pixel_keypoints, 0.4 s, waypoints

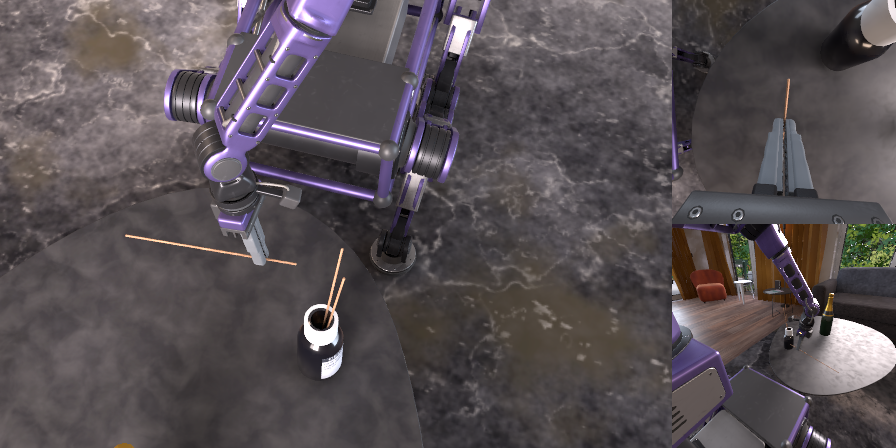R -115 46 1690, 16 59 79, -30 79 -53, 2. Camera 1971, 3 -52 -85

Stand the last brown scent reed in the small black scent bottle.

R405470498426535497422549499
